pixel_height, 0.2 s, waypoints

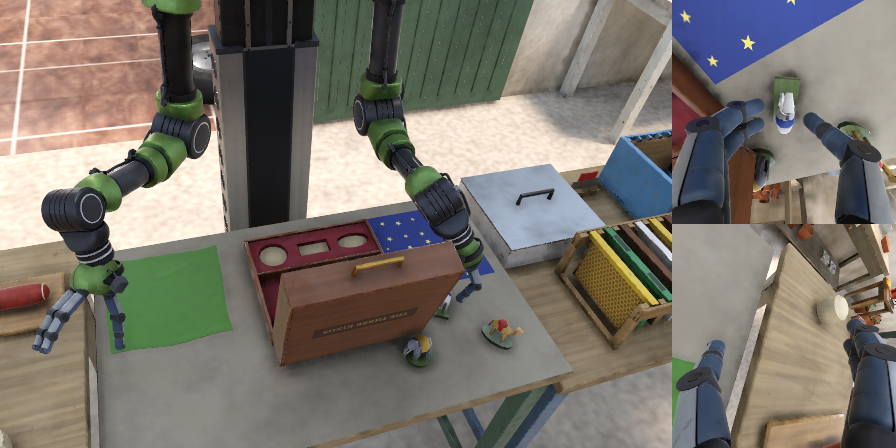R -367 872 536, -12 64 -76, -58 -66 -47, 126, tips 0 -75 146, 12 74 147, -12 74 147. L 321 937 740, -3 99 -13, 97 0 -23, 41, tips 0 30 146, 12 -29 147, -12 -29 147. Base. Camera 985, 6 71 70, 100 -9 0

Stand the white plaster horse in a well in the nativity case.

R083342113500499500500i500500500m500500500 L446292049500499500489t500495500i500505500m500505500 B500500500
